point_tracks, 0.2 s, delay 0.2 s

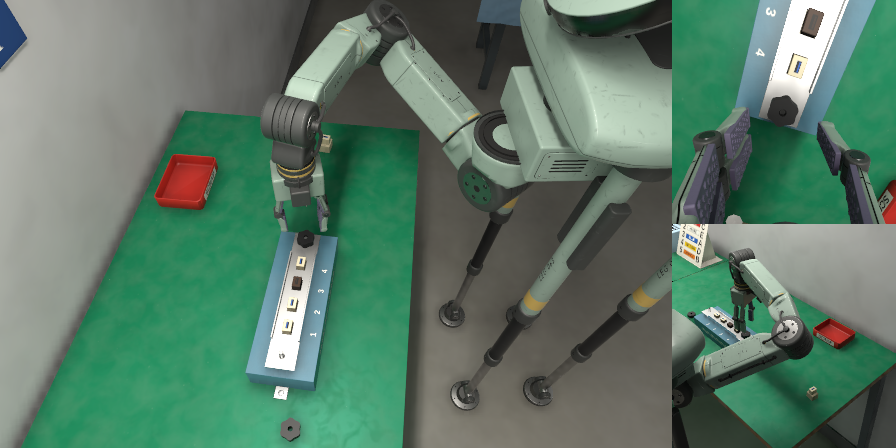R -63 -7 882, 1 59 81, -99 14 -9, 60. Base. Camera 857, -2 -58 -81
0: (296.6, 176.7, 0.785)
1: (322.7, 216.1, 0.886)
2: (280.7, 222.1, 0.879)
base: (0.000, 0.000, 0.000)

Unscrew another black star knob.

0: (296.9, 179.6, 0.788)
1: (322.7, 218.0, 0.889)
2: (281.0, 224.4, 0.882)
